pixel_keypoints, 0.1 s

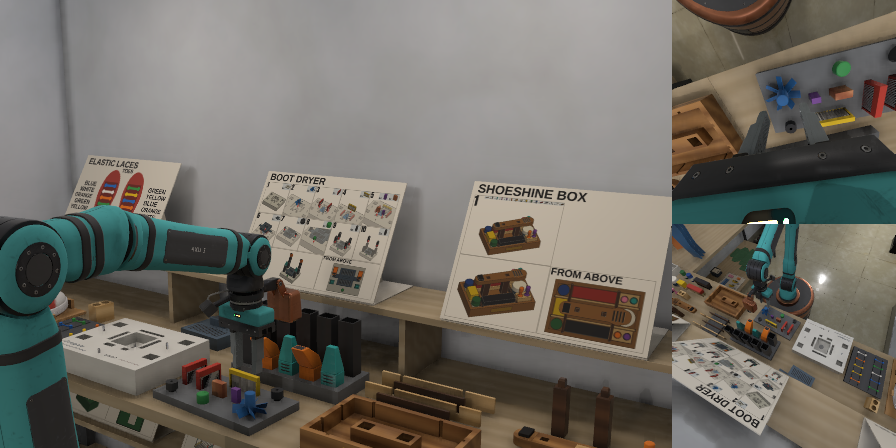R -176 278 1479, 0 98 19, -79 -12 60, 42. Camera 1461, 0 -98 -19

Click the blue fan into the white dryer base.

R411637501423729501401717501
